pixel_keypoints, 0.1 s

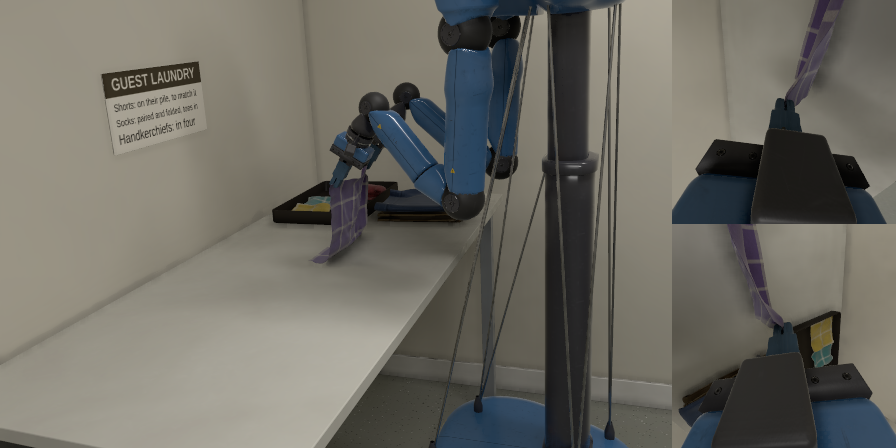R 88 -172 2036, -48 82 31, -82 -55 17, 2. L 1 -110 1828, -41 77 49, 82 54 -18, 2. Base. Camera 601, -8 -96 -27

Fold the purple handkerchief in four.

R554362499538418499533416499 L523385499508445499503442499 B500500500
